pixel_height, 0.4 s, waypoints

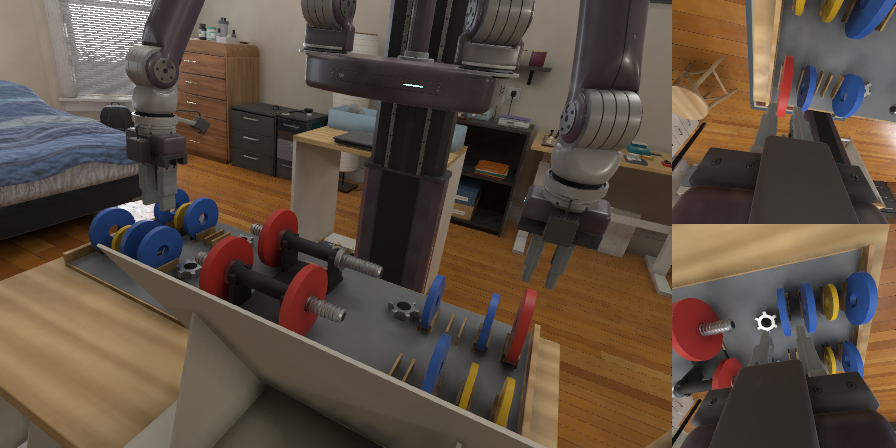R -294 296 670, -3 100 -6, -88 0 47, 32. L 318 281 487, 6 99 12, -88 0 48, 20. Base. Camera 455, 4 43 90, 100 -9 0

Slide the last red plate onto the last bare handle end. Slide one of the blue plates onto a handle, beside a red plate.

R159208142499500501500 L536281160499500500512 B500501500
